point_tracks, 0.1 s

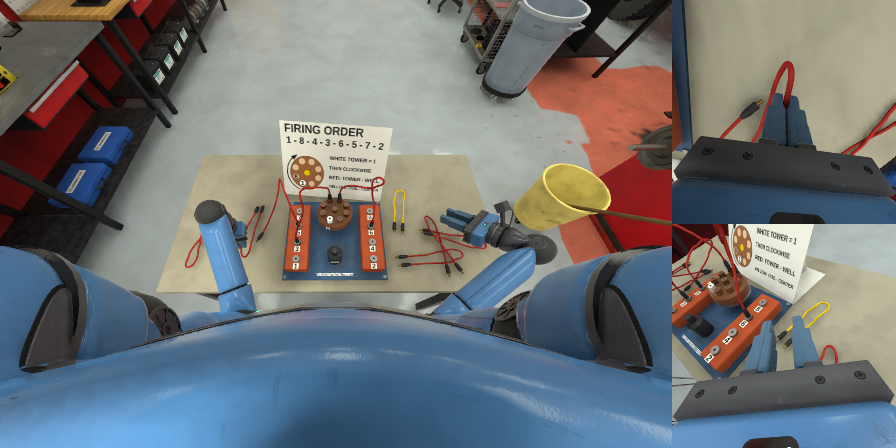R 348 -24 698, -61 -38 69, 73 -61 31, 23. L -342 72 814, 0 45 89, -99 14 -7, 6. Base. Head 0 63. Camera 832, 0 -45 -89
0: (488.6, 230.9, 0.615)
1: (442.8, 219.4, 0.692)
2: (450.7, 211.2, 0.705)
10: (226.4, 228.6, 0.707)
11: (237.1, 243.3, 0.813)
12: (244.4, 242.3, 0.815)
base: (0.000, 0.000, 0.000)
head: (0.000, 1.099)

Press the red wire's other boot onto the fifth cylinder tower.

0: (488.5, 230.8, 0.615)
1: (442.7, 219.3, 0.692)
2: (450.6, 211.2, 0.705)
10: (216.9, 227.7, 0.711)
11: (229.0, 242.1, 0.818)
12: (235.9, 241.9, 0.818)
